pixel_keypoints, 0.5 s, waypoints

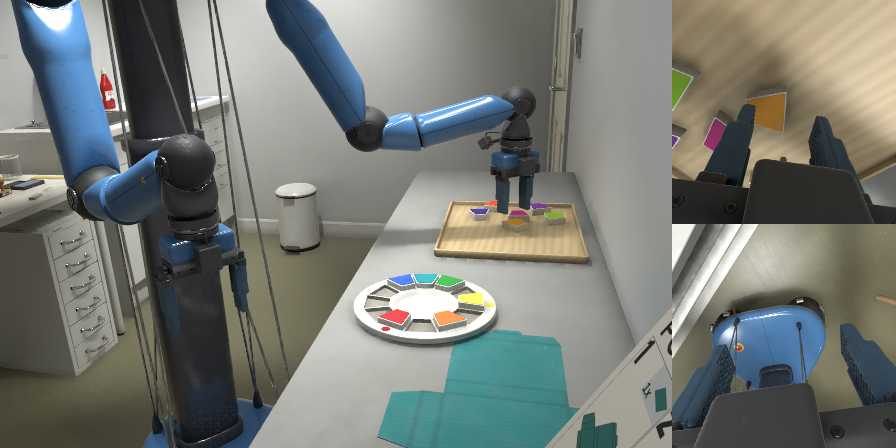R -187 129 855, 6 94 32, -83 23 -51, 94. L 396 -41 1308, 6 95 32, -92 18 -35, 49. Camera 474, -6 -94 -32

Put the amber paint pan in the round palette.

R361515500407613499334648500 L681397512668479510690470515
